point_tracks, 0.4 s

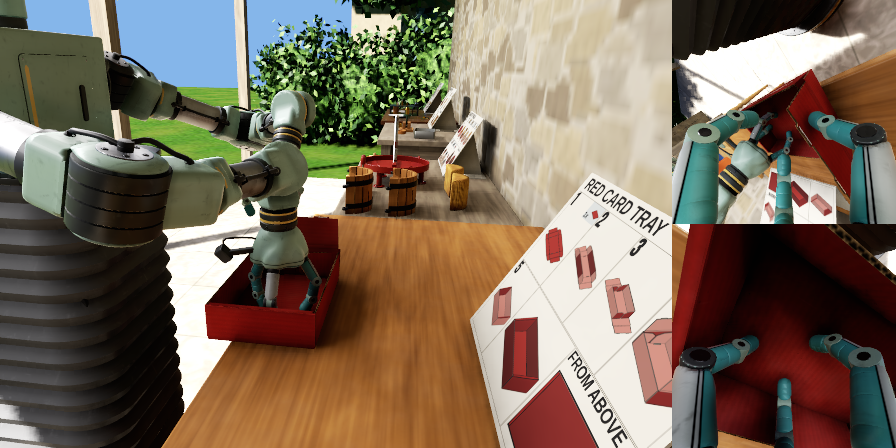R -92 144 801, -1 95 32, 14 -32 94, 65, tips 0 -40 146, 35 20 146, -34 20 146. L -126 -19 938, -15 94 -29, 18 32 93, 64, tips 0 40 146, 35 -20 147, -35 -20 146. Base. Camera 1187, 1 -95 -31
0: (278.4, 242.0, 0.763)
1: (273.8, 321.2, 0.761)
2: (286.4, 296.8, 0.841)
3: (0.000, -0.040, 0.146)
4: (0.035, 0.020, 0.146)
5: (-0.034, 0.020, 0.146)
10: (282.4, 158.5, 0.974)
11: (277.4, 220.2, 0.978)
12: (264.4, 205.8, 0.899)
13: (0.000, 0.040, 0.146)
14: (0.035, -0.020, 0.147)
15: (-0.035, -0.020, 0.146)
base: (0.000, 0.000, 0.000)

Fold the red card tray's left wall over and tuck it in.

0: (278.3, 246.5, 0.766)
1: (272.8, 326.2, 0.762)
2: (286.5, 300.6, 0.846)
4: (0.036, 0.023, 0.148)
5: (-0.038, 0.023, 0.148)
10: (297.1, 159.5, 1.073)
11: (292.5, 215.5, 1.070)
12: (283.8, 199.8, 0.992)
14: (0.035, -0.020, 0.146)
15: (-0.035, -0.020, 0.147)
